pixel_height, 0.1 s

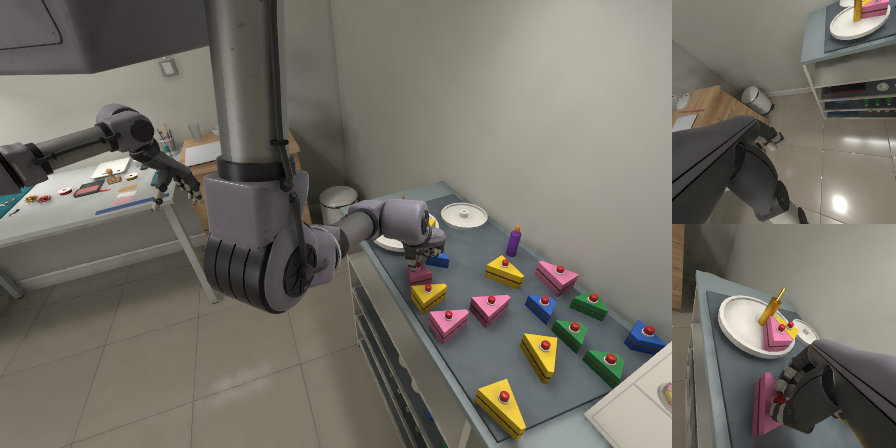R 133 536 562, 0 100 0, 54 0 84, 16, tips 15 32 125, 22 63 125, 5 62 125, -11 40 66, -27 38 60. L -455 392 701, -19 94 -27, -49 -34 -81, 96, tips 15 12 123, 26 -105 124, 5 -106 125, -16 -106 122, -40 -102 103. Base. Camera 604, -6 58 81, 99 11 0

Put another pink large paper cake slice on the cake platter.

R415261067500500500501t500500500i500500500m500501500r500501499l500500499 L177202212
